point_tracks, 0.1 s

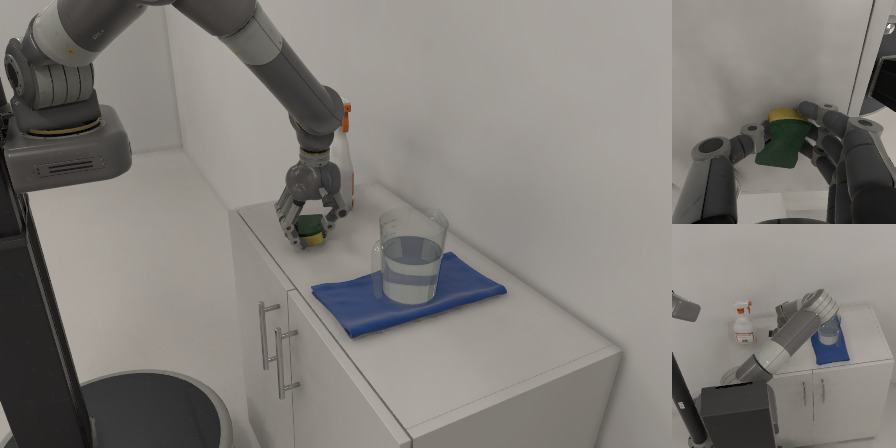R -52 15 1171, -6 81 59, -96 13 -26, 33, tips 0 -23 172, 30 26 175, 0 33 177, -30 31 177. Camera 573, 0 -89 -45
0: (312.5, 182.7, 1.100)
1: (322.7, 228.5, 1.178)
2: (298.7, 231.7, 1.164)
3: (0.000, -0.023, 0.172)
4: (0.030, 0.026, 0.175)
5: (0.000, 0.033, 0.177)
6: (-0.030, 0.031, 0.177)

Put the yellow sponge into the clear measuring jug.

0: (312.5, 169.0, 1.087)
1: (319.2, 216.6, 1.162)
2: (302.4, 218.8, 1.153)
3: (0.000, -0.019, 0.172)
4: (0.030, 0.024, 0.177)
5: (0.000, 0.024, 0.177)
6: (-0.030, 0.024, 0.176)
